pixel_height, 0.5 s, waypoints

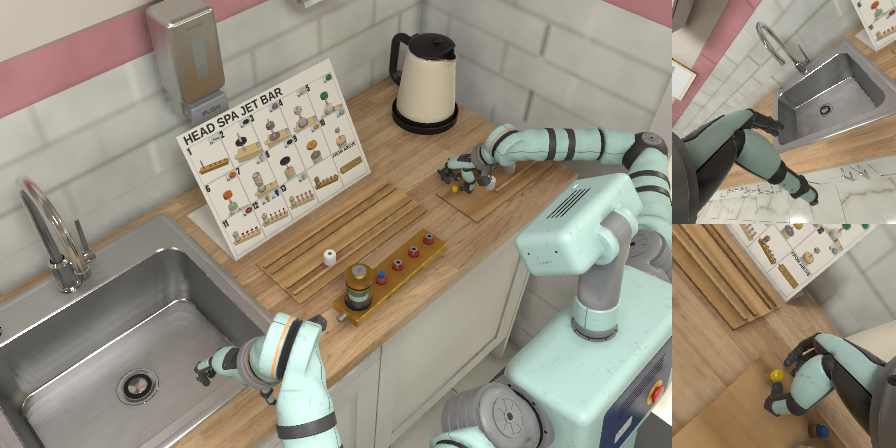R 274 1094 1135, 0 100 -1, -76 0 65, 16, tips 14 19 90, 14 60 92, 5 36 62. L -148 846 470, -1 100 0, 93 1 -38, 81, tips 13 10 103, 18 -89 104, 3 -90 105. Base. Camera 1118, -1 73 68, 100 1 0

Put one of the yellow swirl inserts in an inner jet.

R454189018500500500490t501506500i501491500m500500499 L239386272 B500500500
